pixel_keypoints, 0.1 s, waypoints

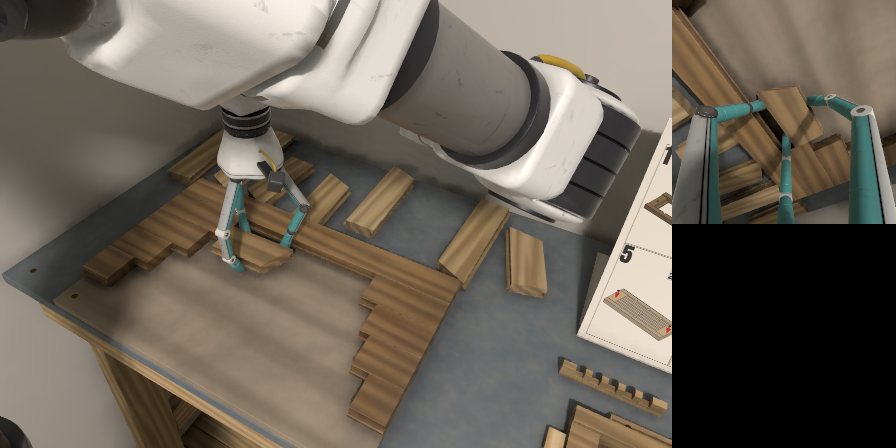R -117 33 775, -3 76 65, -100 -2 -2, 66, tips 0 -35 199, 40 23 201, -31 23 200. Base. Camera 563, 3 -76 -65

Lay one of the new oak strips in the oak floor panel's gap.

R414438512444535511397533510t500506499i482489497m510501499 B500500500
